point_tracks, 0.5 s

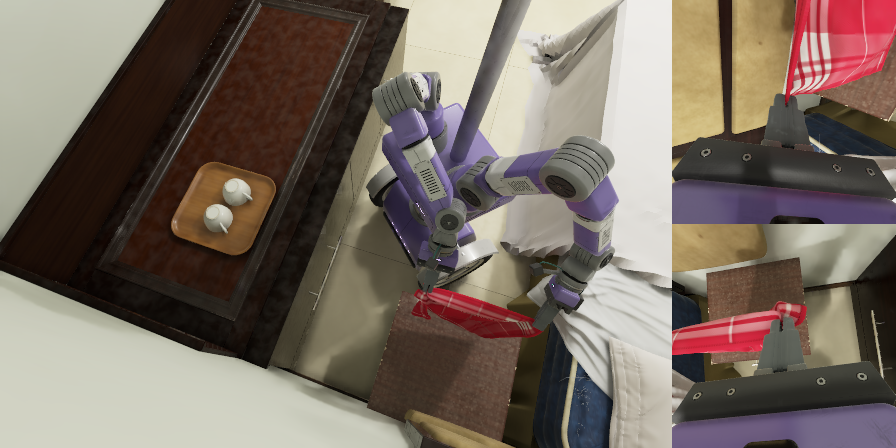R 250 167 1073, -12 84 53, -95 -25 19, 2. L 523 256 1021, -35 85 39, 32 -28 91, 2. Camera 1478, -8 -37 -93
0: (439.0, 249.2, 1.009)
1: (431.6, 286.1, 1.071)
2: (423.5, 283.8, 1.075)
10: (565.4, 285.5, 0.974)
11: (537.9, 320.4, 1.030)
12: (539.1, 324.7, 1.011)

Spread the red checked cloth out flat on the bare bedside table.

0: (442.0, 250.5, 1.014)
1: (435.3, 287.3, 1.076)
2: (427.9, 285.5, 1.079)
10: (569.6, 285.0, 0.973)
11: (543.9, 320.8, 1.029)
12: (545.0, 324.8, 1.010)
